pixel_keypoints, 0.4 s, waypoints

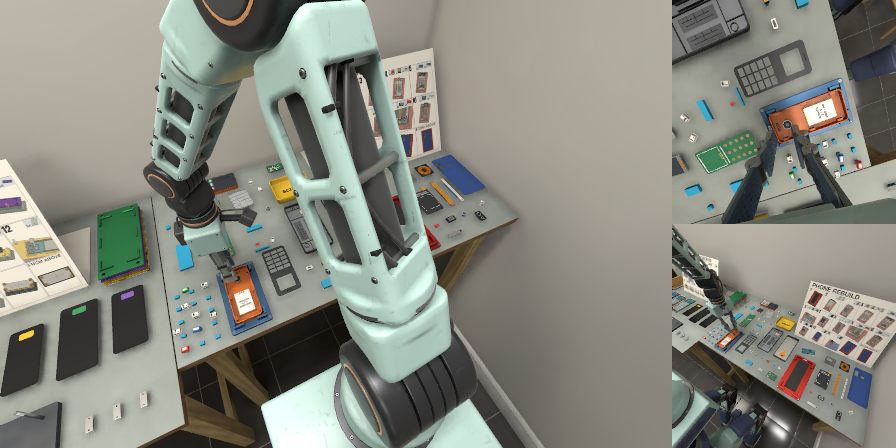R -238 96 689, 0 62 79, 34 74 -58, 27. Base. Camera 660, 0 -62 -78

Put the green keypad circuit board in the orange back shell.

R371498529390532529385564521 B500500500
